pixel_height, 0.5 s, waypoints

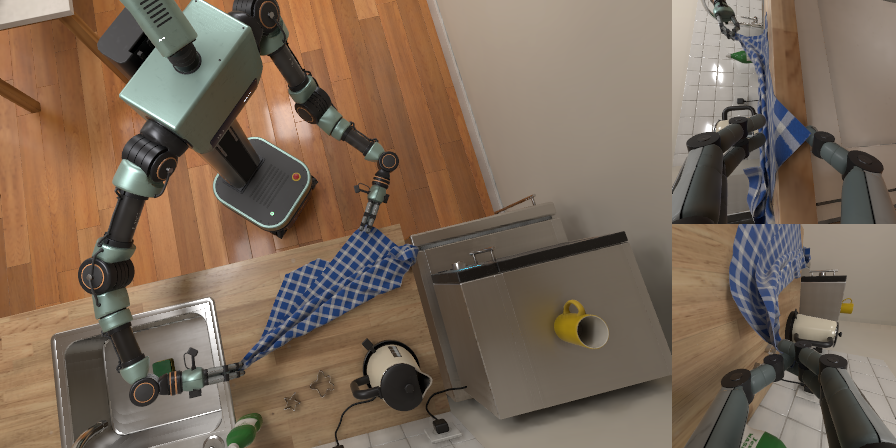R -275 1087 -234, 92 38 13, 36 -92 14, 0, tips 0 3 143, 12 2 146, -12 6 147. L 104 1231 198, -32 19 -93, 6 98 18, 40, tips 0 29 145, 12 -28 146, -12 -28 147. Camera 1225, 0 99 17, 100 0 0

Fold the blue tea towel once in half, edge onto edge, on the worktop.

R237368138500501500500t500527479i500475484m500472483 L365225003500500500482t500490500i500510500m500510500
